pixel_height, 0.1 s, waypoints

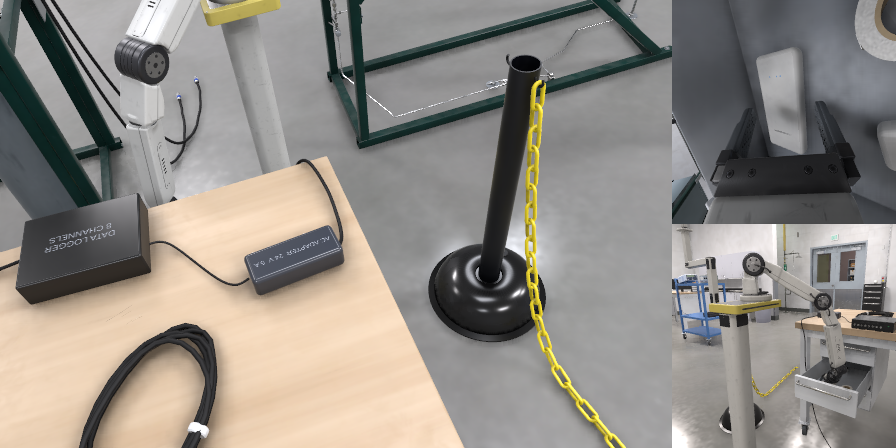R -367 1044 809, 61 76 -24, -79 58 -20, 68. Camera 1084, -8 75 65, 99 10 0

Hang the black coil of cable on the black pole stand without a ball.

R220254062500500500500
